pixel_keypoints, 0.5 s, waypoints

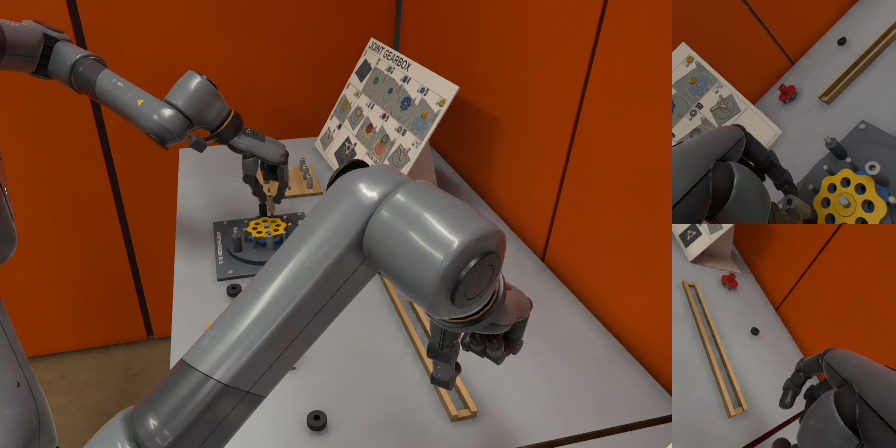R 127 138 537, 0 86 52, 68 -38 63, 15, tips 17 24 108, 26 68 109, 6 44 75, -13 40 67. L -121 -54 1007, 5 82 57, -99 11 -7, 2, tips 16 -33 123, 24 -58 125, 6 -45 64, -14 -43 57. Base. Camera 559, 0 -85 -52

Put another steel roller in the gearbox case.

R642560498615723497636691502t500500500i500499500m500500499r500500500 L429371505431458504439457504t502495499i499505498m500501503r500501503 B500500500
